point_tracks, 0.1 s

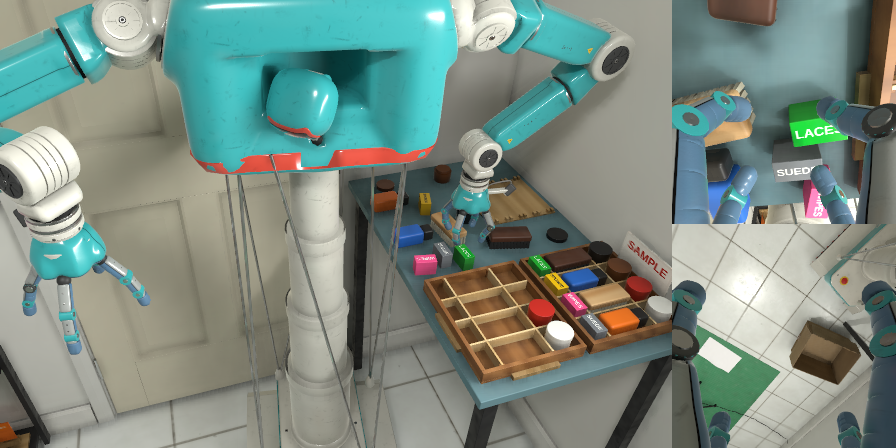R -330 105 745, 0 79 61, 99 -8 10, 126, tips 0 -73 123, 72 0 123, 0 72 123, -72 0 123. L 294 17 1281, -1 79 61, 82 36 -45, 64, tips 0 39 124, 38 0 123, 0 -39 123, -38 0 123. Base. Camera 864, 0 -79 -61
0: (59.4, 231.5, 0.672)
1: (28.6, 307.2, 0.738)
2: (142.8, 297.3, 0.753)
3: (0.000, -0.073, 0.123)
4: (0.072, 0.000, 0.123)
5: (0.000, 0.072, 0.123)
6: (-0.072, 0.000, 0.123)
10: (472.1, 186.9, 1.208)
11: (481.1, 237.3, 1.263)
12: (447.3, 224.0, 1.300)
13: (0.000, 0.039, 0.124)
14: (0.038, 0.000, 0.123)
15: (0.000, -0.039, 0.123)
16: (-0.038, 0.000, 0.123)
base: (0.000, 0.000, 0.000)

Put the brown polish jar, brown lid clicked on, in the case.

0: (59.4, 231.6, 0.672)
1: (28.6, 307.3, 0.738)
2: (142.8, 297.4, 0.753)
10: (452.2, 171.7, 1.255)
11: (461.5, 221.2, 1.309)
12: (429.8, 208.3, 1.349)
15: (0.000, -0.038, 0.123)
